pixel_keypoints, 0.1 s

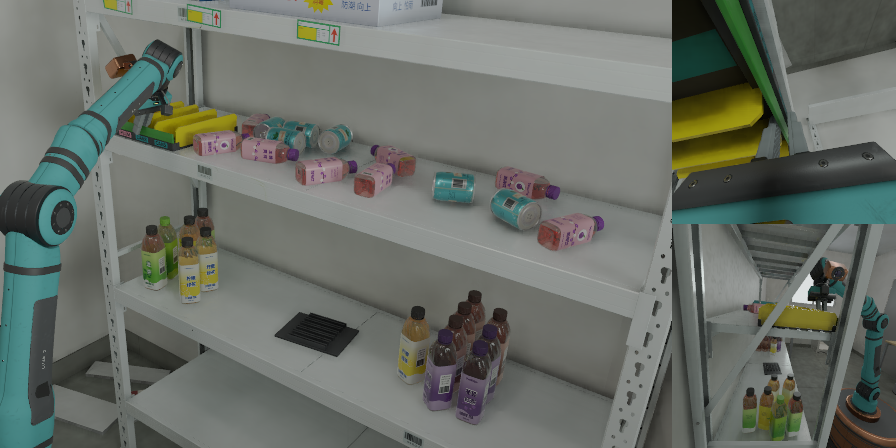R -534 -260 1781, -43 68 60, -57 31 -76, 12. Base. Camera 1043, 5 -92 -40

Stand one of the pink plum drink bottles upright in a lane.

R316298498309349498300352498 B500500500
